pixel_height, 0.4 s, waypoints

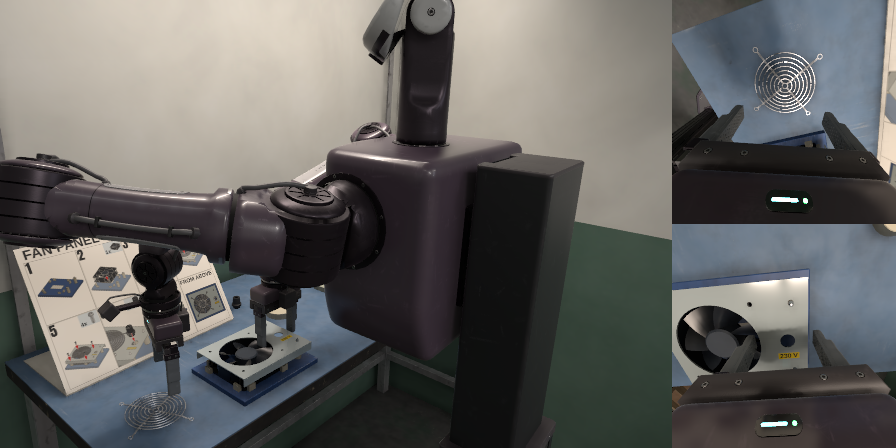R -116 564 1014, 1 100 0, 64 0 77, 78. L -298 541 823, 0 100 0, -50 0 87, 110. Base. Camera 622, 1 29 96, 100 -3 0

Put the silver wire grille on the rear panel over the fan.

R276331062500500500500 L166375069 B500500500
